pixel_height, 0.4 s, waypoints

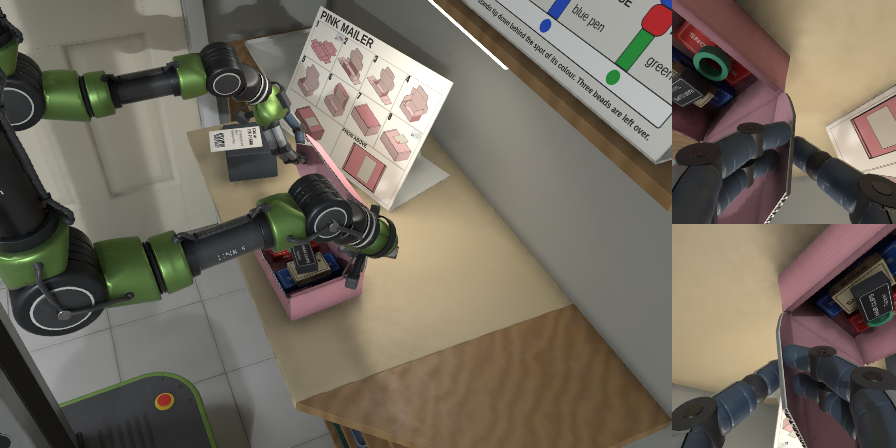R 63 804 749, 5 84 54, -97 -9 24, 0, tips 0 -5 144, 12 7 146, -12 12 146. L -66 806 1005, 46 84 -28, 39 9 92, 0, tips 0 9 144, 12 -3 144, -12 -9 146. Base. Camera 961, 1 70 71, 100 -1 0

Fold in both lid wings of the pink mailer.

R349243159507570511500t500517491i500488494m500487494 L293165158487429501500t500484492i500509496m500515493 B500500500
